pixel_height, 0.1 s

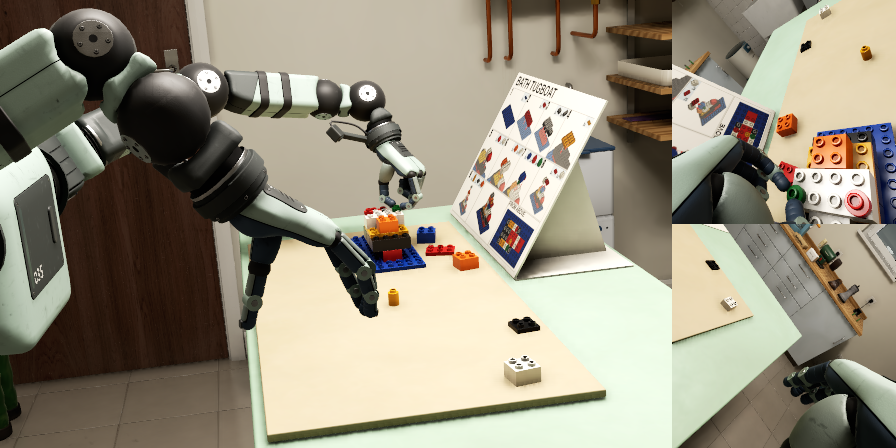R -49 276 737, 0 100 0, 97 0 23, 81, tips 13 -10 103, 18 89 104, 3 89 105, -11 90 102. L 74 406 1518, -15 99 -8, -78 -7 62, 5, tips 15 -25 91, 15 -48 91, 6 -38 52, -8 -36 46. Base. Camera 490, -2 27 96, 100 8 0

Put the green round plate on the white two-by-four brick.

R305307213 L397207088500499500501t500501500i500499500m500501501r500500500 B500500500
